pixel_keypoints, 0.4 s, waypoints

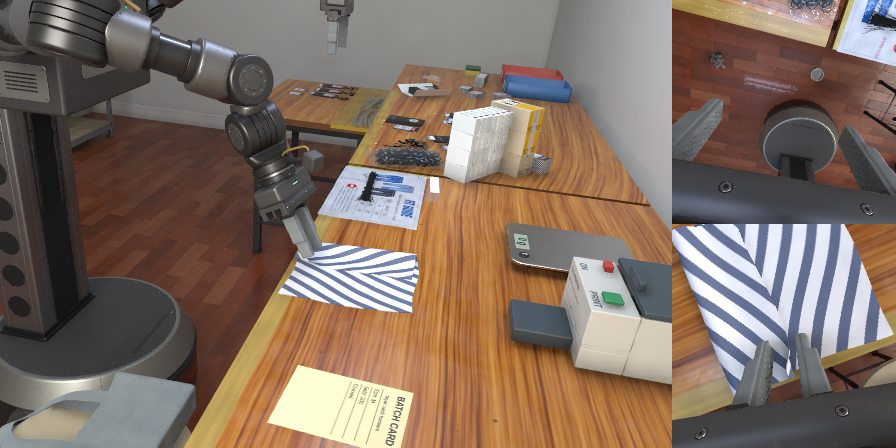R -43 36 973, 40 89 23, -37 38 -85, 23. L 3 -426 1421, -7 90 43, -20 41 -89, 110. Camera 1237, 7 -90 -43

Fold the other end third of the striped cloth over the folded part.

R434422461469523450450539448 L504154500
